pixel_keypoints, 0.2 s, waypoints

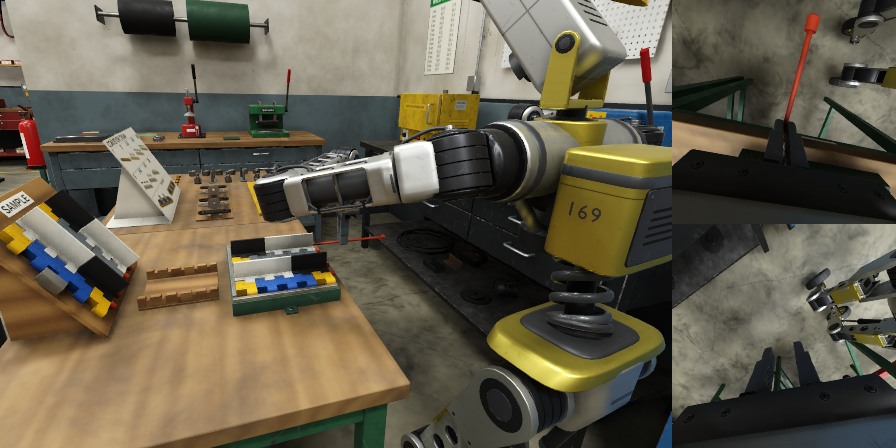R 460 -67 976, -2 94 34, 2 34 -94, 28. L 17 40 972, -1 94 34, 31 33 -89, 5. Base. Camera 412, 2 -94 -34

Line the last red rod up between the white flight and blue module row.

R680393499667457499676465499 L503456498503523502501520495 B500500500
